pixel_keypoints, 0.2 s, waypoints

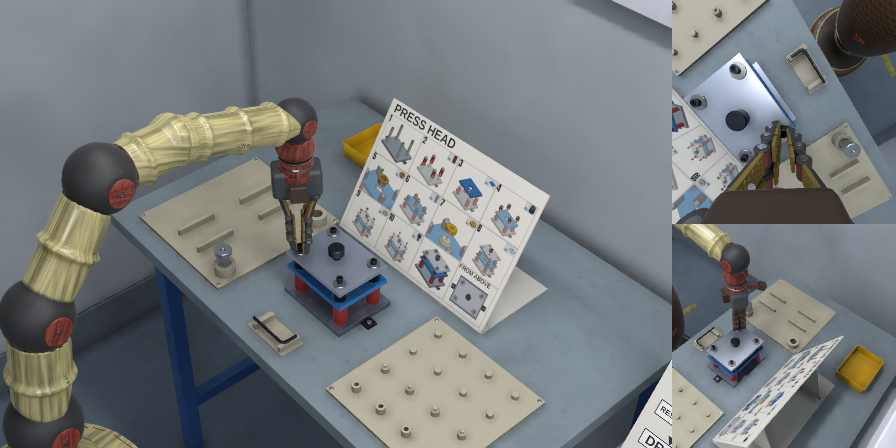R -71 30 2020, 1 76 65, -99 9 -9, 9. Base. Camera 1470, -1 -76 -65

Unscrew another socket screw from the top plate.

R460449500468518502458526498 B500500500
